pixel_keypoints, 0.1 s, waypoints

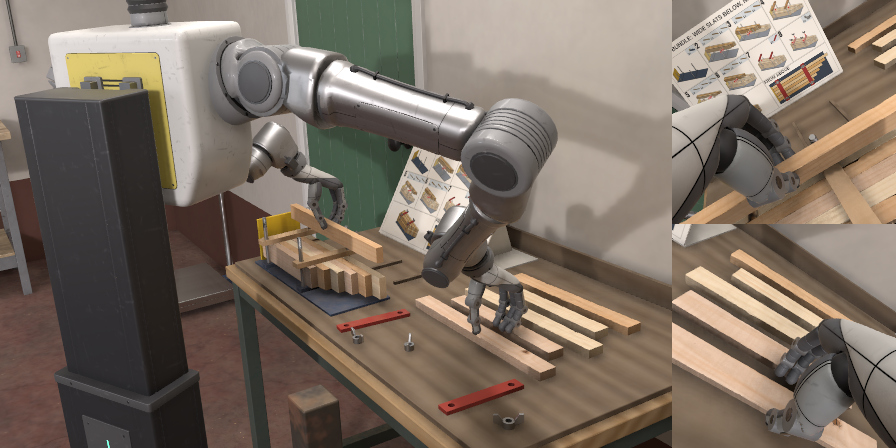R 288 189 1498, -6 93 35, 89 -11 45, 39, tips 14 23 134, 25 78 135, 7 78 135, -11 79 132. L -15 -4 1855, 12 97 19, -89 20 -41, 12, tips 16 -36 134, 24 -64 135, 7 -64 135, -11 -64 131. Base. Camera 716, -8 -95 -31

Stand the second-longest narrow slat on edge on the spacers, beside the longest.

R656571500634661499660652501t500500500i500500500 L487432505491508507498505504t500473489i499516494m499508497r500504499 B500500500
